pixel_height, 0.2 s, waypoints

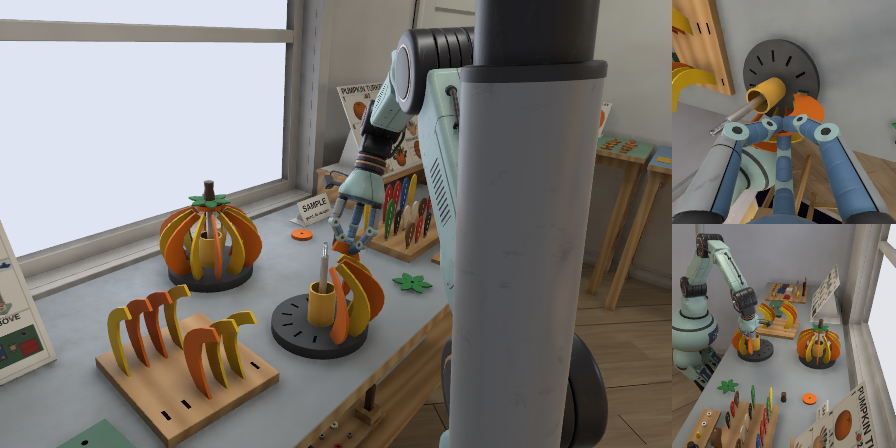R 55 415 852, -20 90 -38, 90 32 30, 1, tips 0 -8 145, 6 2 145, -10 6 146. Base. Camera 564, 3 40 92, 100 -8 0

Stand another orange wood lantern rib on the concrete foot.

R346247146500498500499t500512493i485493489m517490489 B500500500
